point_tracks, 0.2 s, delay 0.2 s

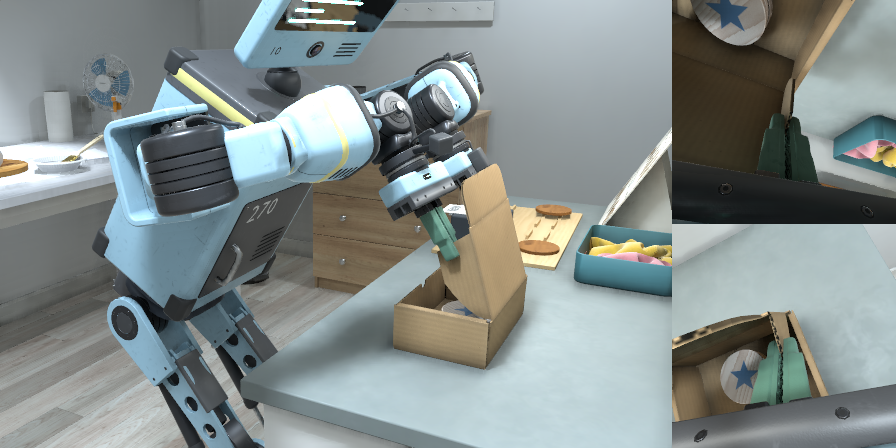R 163 37 939, 47 88 -8, -62 27 -73, 2. L 255 -7 1103, 50 86 -2, 36 -19 91, 2. Base. Camera 447, 1 -96 -27
0: (409.3, 174.7, 0.948)
1: (454.3, 246.6, 0.947)
2: (446.5, 251.3, 0.931)
10: (452.4, 156.4, 1.106)
11: (490.2, 217.7, 1.113)
12: (488.2, 220.1, 1.093)
base: (0.000, 0.000, 0.000)

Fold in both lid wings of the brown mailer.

0: (401.7, 195.6, 0.969)
1: (458.5, 257.4, 0.956)
2: (450.8, 263.1, 0.939)
10: (447.1, 174.1, 1.128)
11: (495.1, 227.3, 1.123)
12: (493.0, 229.5, 1.102)
